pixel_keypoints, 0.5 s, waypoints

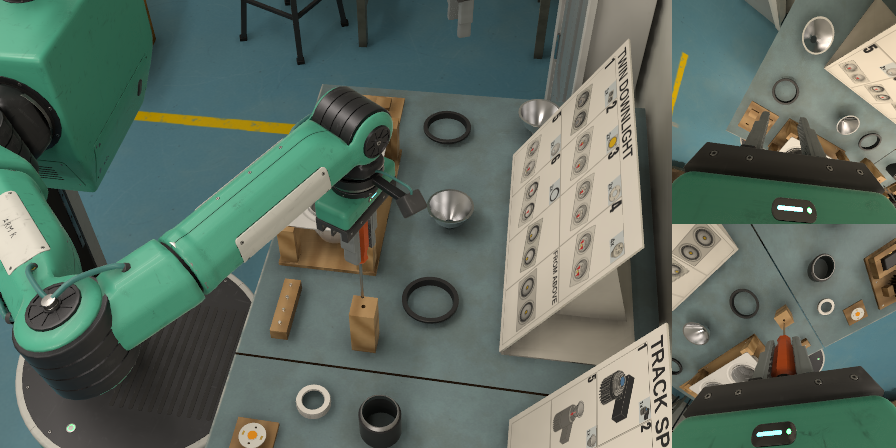R 31 29 1116, 7 67 74, -56 64 -53, 25. L 204 -337 1415, 6 67 74, 21 71 -67, 43. Base. Camera 1868, -6 -67 -74

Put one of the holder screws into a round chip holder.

R463401552476489542467502554 L625118500 B500500500
